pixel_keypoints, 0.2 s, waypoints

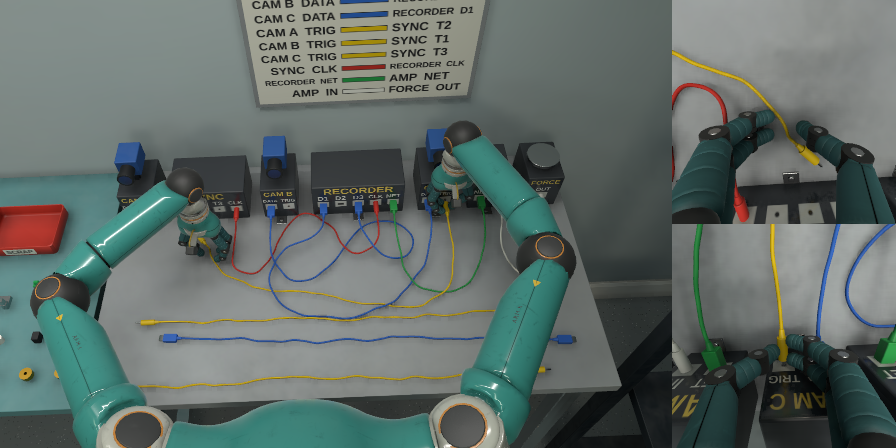R 250 -44 1353, 2 51 86, -100 4 0, 6, tips 0 -13 145, 12 10 146, -12 10 146. L -283 63 1337, 3 58 81, -99 -8 9, 23, tips 0 22 145, 12 -18 146, -12 -18 146. Base. Camera 1913, -3 -58 -81

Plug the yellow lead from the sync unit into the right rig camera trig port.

R616424500612470500604470500t500509497i500492497m500493497 L360469490361517491383520490t500499501i500498500m500498500 B500500500
